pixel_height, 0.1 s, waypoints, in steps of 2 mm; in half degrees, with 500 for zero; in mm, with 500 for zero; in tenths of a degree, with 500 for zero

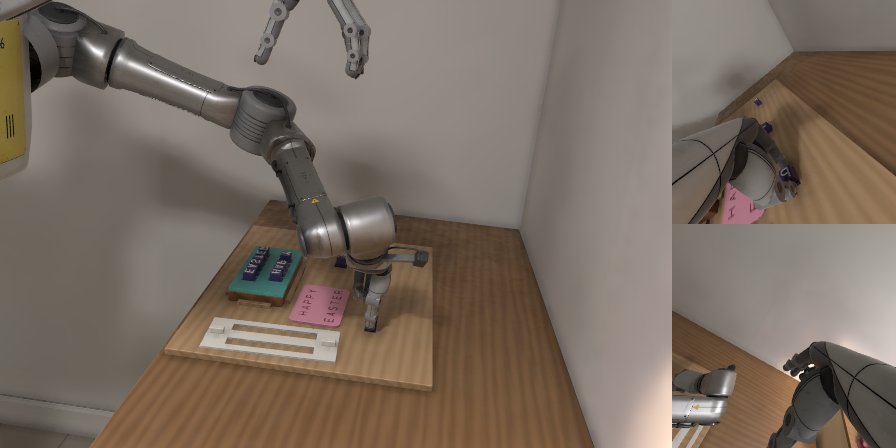R -24 110 930, 0 100 0, 96 0 -27, 104, tips 9 -10 133, 25 112 135, 7 113 135, -11 113 131. L 110 557 1119, -1 100 0, -16 0 -99, 8, tips 16 -34 134, 17 -68 136, 7 -47 81, -11 -43 71. Base. Camera 1431, 3 33 94, 100 -9 0

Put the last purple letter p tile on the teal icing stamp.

R308058661500500500500 L371317437500500500492t501497500i501505500m500500500r500500500 B500500500
